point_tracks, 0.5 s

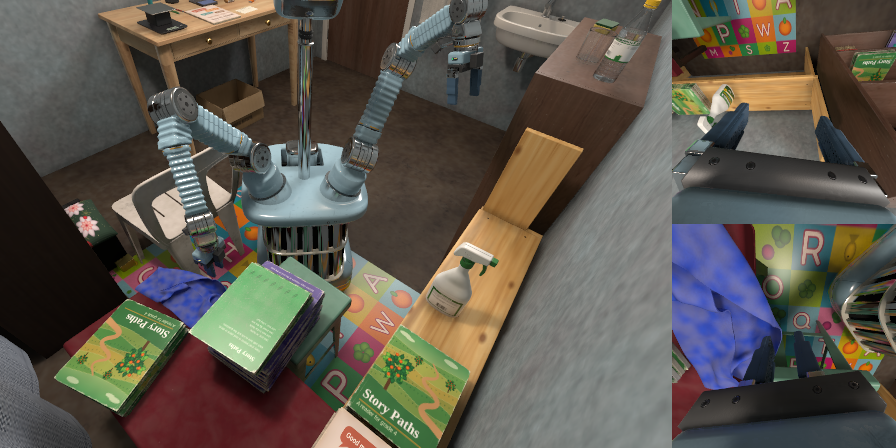R -398 148 1140, -7 67 74, 40 -66 64, 30. L 376 -377 1018, 14 84 52, 79 -41 45, 94. Camera 1476, 7 -67 -73
0: (206.9, 245.0, 1.051)
1: (209.5, 273.5, 1.124)
2: (218.9, 262.3, 1.156)
10: (464.9, 49.7, 0.955)
11: (474.5, 90.1, 1.044)
12: (450.4, 99.5, 0.992)

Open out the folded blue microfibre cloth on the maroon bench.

0: (169.4, 238.2, 0.995)
1: (177.1, 269.4, 1.066)
2: (185.9, 257.0, 1.099)
10: (465.0, 49.7, 0.955)
11: (474.5, 90.0, 1.044)
12: (450.4, 99.5, 0.992)
